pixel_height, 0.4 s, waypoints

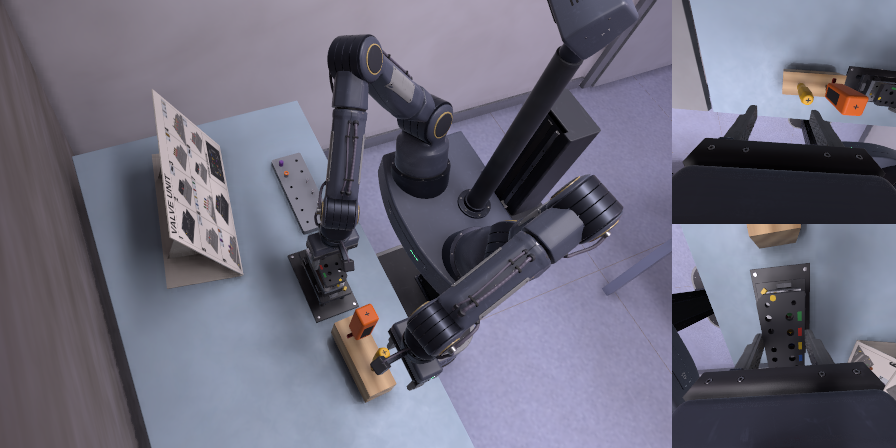R 132 1216 591, 1 100 0, -92 0 -40, 58. L 265 1065 299, 0 100 1, -42 -1 91, 76. Base. Camera 1349, 11 86 49, 99 -12 0

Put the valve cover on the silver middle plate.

R327259131500500500486 L402364284 B500500500
